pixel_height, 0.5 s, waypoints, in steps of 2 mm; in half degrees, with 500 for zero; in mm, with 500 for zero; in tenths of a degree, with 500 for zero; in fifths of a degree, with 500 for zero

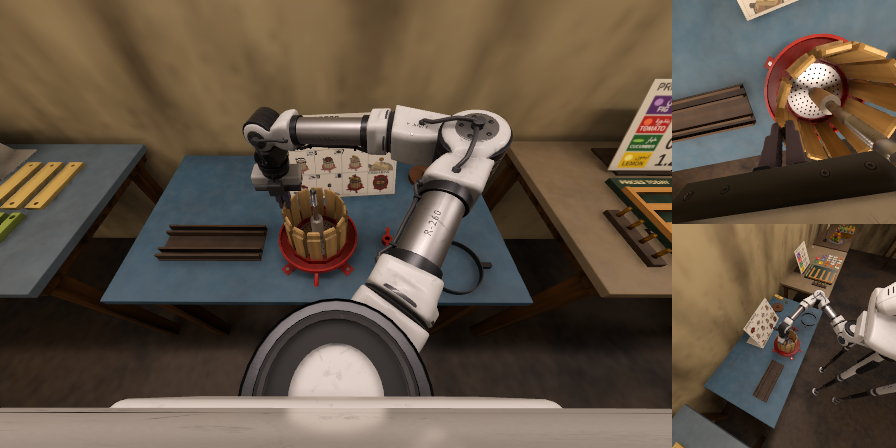R -139 492 420, 0 100 0, 100 0 0, 7. Base. Head 0 54. Camera 1466, 0 81 58, 100 0 0

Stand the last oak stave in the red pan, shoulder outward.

R285205481501500499493 B500500500
